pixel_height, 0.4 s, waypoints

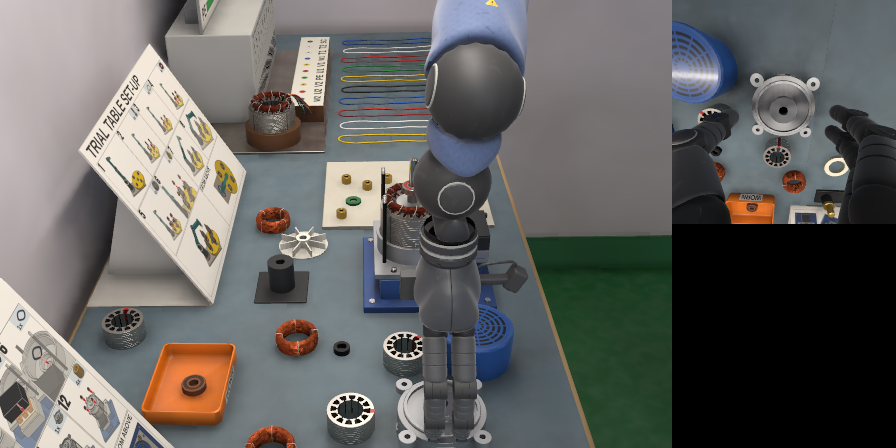R 105 643 682, 0 100 0, -2 0 -100, 119, tips 0 -72 176, 15 70 178, -15 69 178. Base. Camera 727, -2 53 85, 100 3 0

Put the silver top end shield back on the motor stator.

R439410033501500500501t500500500i500500500m500500500 B500500500
